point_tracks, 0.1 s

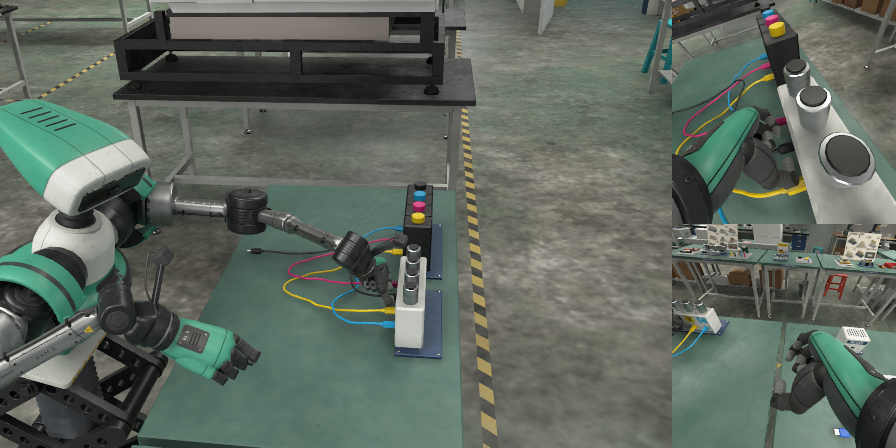R -168 217 1095, 21 49 85, 94 14 -31, 19, tips 17 23 106, 17 71 107, 6 44 74, -10 41 66, -22 39 60. L 127 166 1545, 40 83 38, -5 43 -90, 22, tips 17 -21 107, 16 -72 108, 6 -43 74, -10 -40 66, -22 -40 59. Base. Camera 1754, -3 -88 -48
0: (203.7, 331.1, 0.993)
1: (220.6, 354.9, 1.101)
2: (242.0, 359.9, 1.088)
3: (0.017, 0.023, 0.106)
4: (0.017, 0.071, 0.107)
5: (0.006, 0.044, 0.074)
6: (-0.010, 0.041, 0.066)
7: (-0.022, 0.039, 0.060)
10: (370.2, 253.0, 1.500)
11: (390.7, 300.9, 1.526)
12: (390.3, 291.1, 1.564)
13: (0.017, -0.021, 0.107)
14: (0.016, -0.072, 0.108)
15: (0.006, -0.043, 0.074)
16: (-0.010, -0.040, 0.066)
17: (-0.022, -0.040, 0.059)
base: (0.000, 0.000, 0.000)

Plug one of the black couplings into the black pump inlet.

0: (203.5, 331.0, 0.993)
1: (220.4, 354.8, 1.100)
2: (241.9, 359.7, 1.088)
3: (0.018, 0.024, 0.106)
7: (-0.021, 0.039, 0.060)
10: (367.4, 244.7, 1.489)
11: (388.0, 293.2, 1.515)
12: (387.7, 283.3, 1.554)
13: (0.017, -0.020, 0.107)
17: (-0.021, -0.039, 0.060)
